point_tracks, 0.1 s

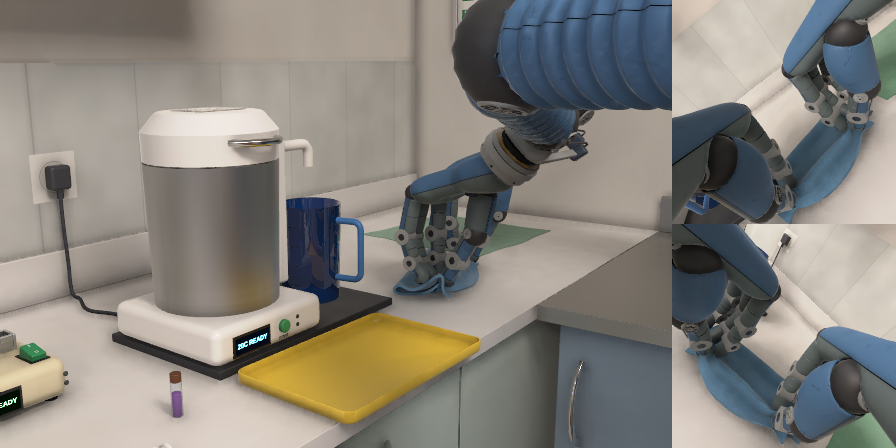R 241 43 1367, -9 96 25, -98 -13 14, 0, tips 27 65 199, 37 89 200, 7 85 200, -22 81 194. L 175 74 1225, -13 95 28, 72 29 -63, 0, tips 26 -62 198, 37 -86 201, 7 -84 200, -22 -81 194. Camera 371, -1 -98 -21
0: (475.6, 182.7, 1.337)
1: (471.8, 247.2, 1.366)
2: (460.9, 245.7, 1.369)
3: (0.027, 0.065, 0.199)
4: (0.037, 0.089, 0.200)
5: (0.007, 0.085, 0.200)
6: (-0.022, 0.081, 0.194)
10: (454.4, 197.8, 1.191)
11: (446.4, 269.6, 1.219)
12: (436.5, 265.7, 1.232)
13: (0.026, -0.062, 0.198)
14: (0.037, -0.086, 0.201)
15: (0.007, -0.084, 0.200)
16: (-0.022, -0.081, 0.194)

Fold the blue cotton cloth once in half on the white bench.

0: (471.8, 164.9, 1.333)
1: (468.1, 230.0, 1.362)
2: (457.2, 228.5, 1.365)
3: (0.029, 0.091, 0.189)
4: (0.036, 0.074, 0.194)
5: (0.008, 0.077, 0.196)
10: (450.1, 178.5, 1.187)
11: (442.2, 251.1, 1.214)
12: (432.2, 247.2, 1.227)
13: (0.029, -0.088, 0.189)
14: (0.036, -0.069, 0.194)
15: (0.008, -0.078, 0.196)
16: (-0.022, -0.082, 0.194)
